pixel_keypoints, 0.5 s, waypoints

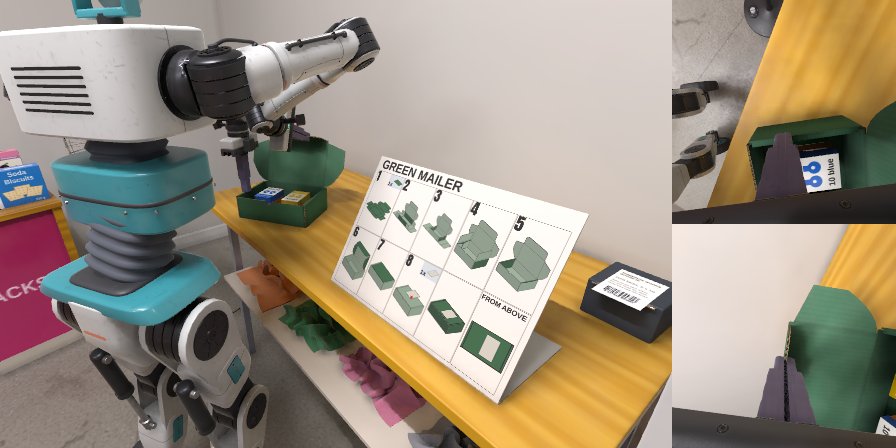R -97 -272 1181, 37 -3 93, -12 99 8, 2. L -287 -117 1216, 4 90 43, 39 -41 83, 0. Base. Camera 1264, -3 -91 -42

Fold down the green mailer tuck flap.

R449366502469368500469375501 L405392502412446502408449502 B500500500
